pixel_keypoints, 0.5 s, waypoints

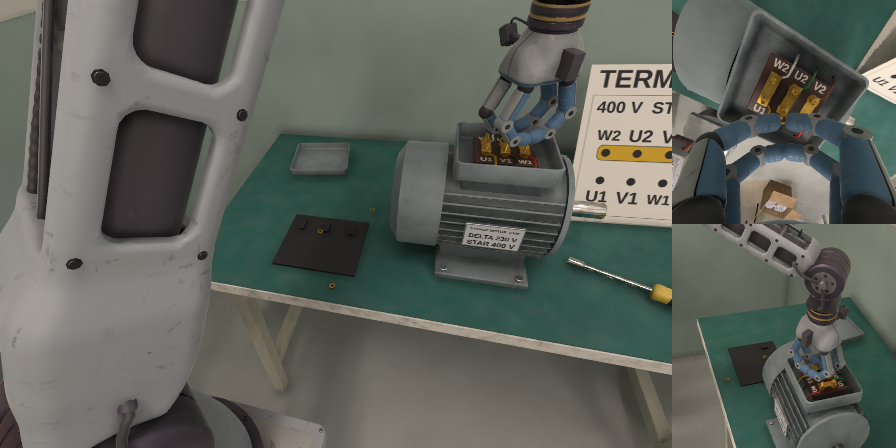R 269 -126 521, 7 73 68, 96 -23 14, 4, tips 19 -10 131, 18 9 131, -18 6 130, -18 -6 130. Base. Camera 535, -7 -73 -68

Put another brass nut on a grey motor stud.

R706250507674378507686374505t500503498i502494497m500497497r500503497 B500500500
